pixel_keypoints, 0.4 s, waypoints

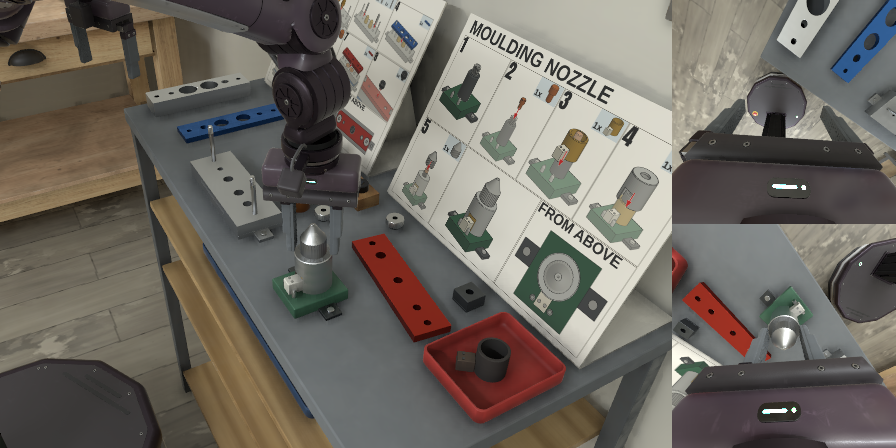R -29 22 836, -1 80 60, -99 -8 9, 44. L -401 -285 1167, -1 80 60, 85 33 -42, 110. Base. Camera 611, 1 -80 -60

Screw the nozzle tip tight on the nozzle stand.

R475403500495509524458540475 L260157500300271500249246500 B500500500
